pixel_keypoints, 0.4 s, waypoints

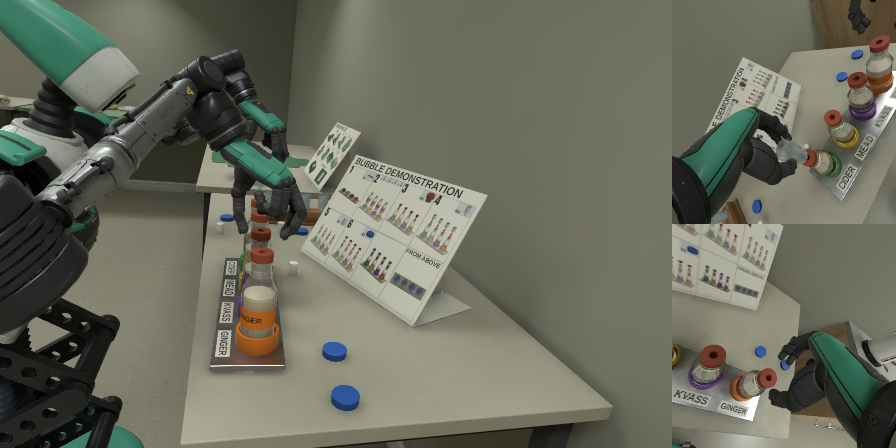R -108 5 655, -12 95 30, 99 10 8, 47, tips 15 15 124, 24 78 125, 6 78 125, -10 40 66, -21 39 59. L -158 -126 926, -11 94 32, -95 -19 24, 26, tips 15 -25 124, 23 -66 125, 6 -66 125, -10 -43 56, -22 -42 51. Base. Camera 1231, 12 -95 -30

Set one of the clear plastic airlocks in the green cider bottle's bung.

R434386500405500500452507500t500499500i500501500m500501500r500500500l500500499 L428341507418424504432427508t501485496i499507498m500507497r500500500l500500500 B500500500
